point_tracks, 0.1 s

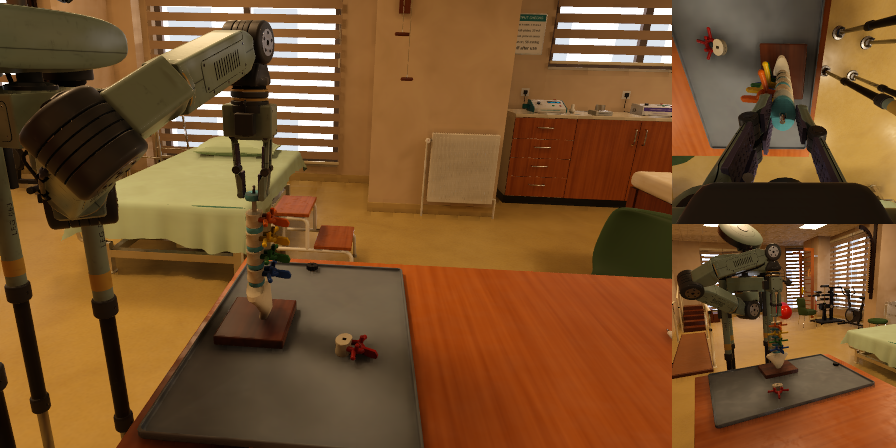R -150 -65 856, -3 95 32, -100 -5 6, 27. Base. Camera 501, 2 -95 -32
0: (249.6, 119.3, 0.818)
1: (264.5, 187.6, 0.855)
2: (238.8, 186.5, 0.857)
base: (0.000, 0.000, 0.000)

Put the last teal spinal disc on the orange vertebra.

0: (249.6, 120.5, 0.819)
1: (263.1, 188.6, 0.855)
2: (240.2, 187.6, 0.858)
